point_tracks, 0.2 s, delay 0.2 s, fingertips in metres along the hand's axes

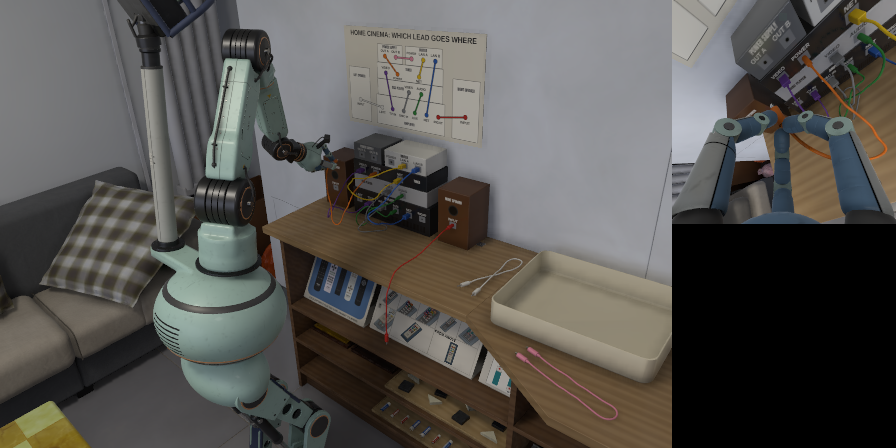R -18 -200 1887, 62 14 77, -6 99 -14, 7, tips 0 -18 147, 9 2 137, -8 2 136. Base. Camera 923, -7 -89 -45
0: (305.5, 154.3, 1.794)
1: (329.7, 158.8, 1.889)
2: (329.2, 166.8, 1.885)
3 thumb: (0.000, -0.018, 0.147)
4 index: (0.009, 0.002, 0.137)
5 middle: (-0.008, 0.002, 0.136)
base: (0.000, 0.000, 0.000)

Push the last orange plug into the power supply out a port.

0: (320.9, 151.9, 1.842)
1: (346.1, 154.9, 1.929)
2: (345.6, 160.8, 1.928)
3 thumb: (0.000, -0.017, 0.147)
4 index: (-0.001, 0.000, 0.131)
5 middle: (0.002, 0.000, 0.130)
